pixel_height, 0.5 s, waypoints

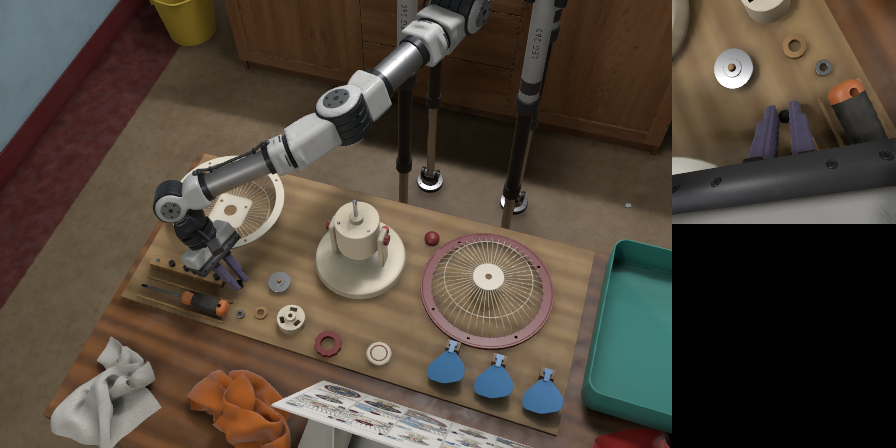R -307 1264 727, 42 86 -30, -59 0 -81, 13. Base. Camera 1297, -7 83 56, 100 8 0

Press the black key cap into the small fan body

R293230075500546500487
